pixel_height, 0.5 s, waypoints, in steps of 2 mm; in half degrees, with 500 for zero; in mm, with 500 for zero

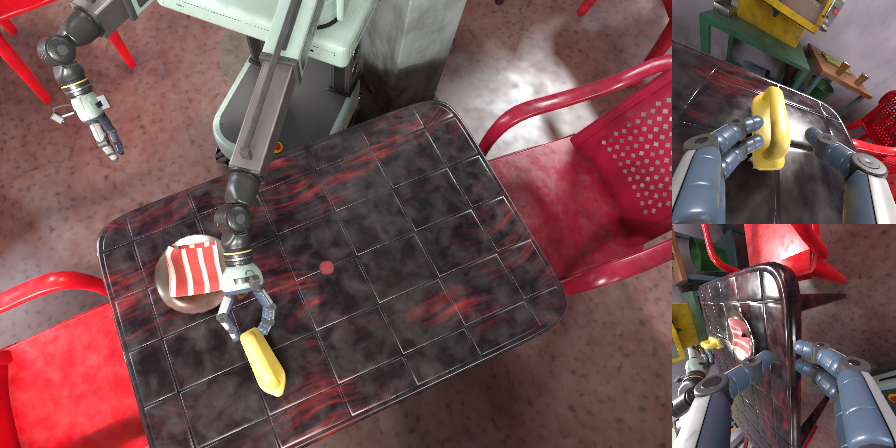R -533 1017 547, 27 75 -60, -31 66 68, 22, tips 0 -20 146, 12 19 147, -12 19 147. L -183 1041 128, 13 43 -89, -86 -41 -32, 45, tips 0 32 145, 12 -30 147, -12 -30 147. Camera 1860, 0 94 34, 100 0 0

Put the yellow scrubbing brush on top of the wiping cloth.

R113152421500500500501t500500500i500501500m500500500 L251343399500500500501t500500500i500499500m500499500
